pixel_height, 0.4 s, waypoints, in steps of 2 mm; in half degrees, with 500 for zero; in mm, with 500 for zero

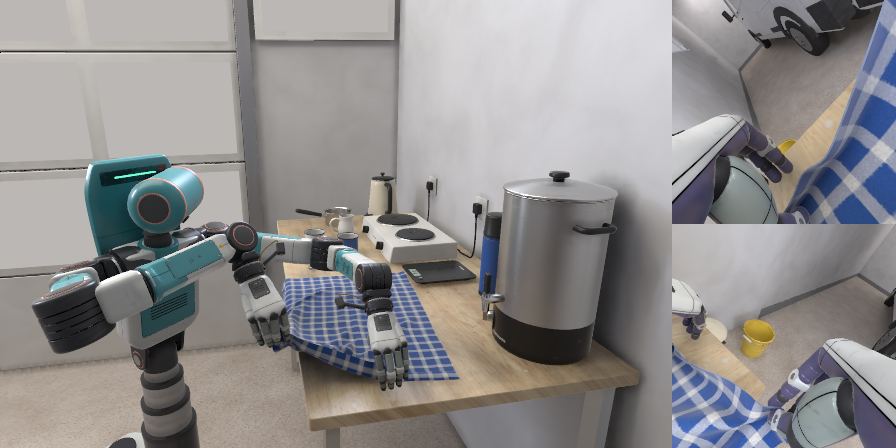R -121 469 790, 18 98 9, 44 0 -90, 0, tips 16 44 121, 23 54 121, 2 48 123, -12 47 119, -28 50 106. L 93 576 797, 11 99 -13, -7 14 99, 35, tips 15 -23 122, 21 -73 123, 4 -72 123, -13 -73 120, -28 -75 107. Camera 1478, -1 28 96, 100 2 0

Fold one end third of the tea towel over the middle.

R281336505500500500501t505532480i496481491m503490495l500500500 L400376450500497487501t500500500i500500500m500500500r500500500l500500501
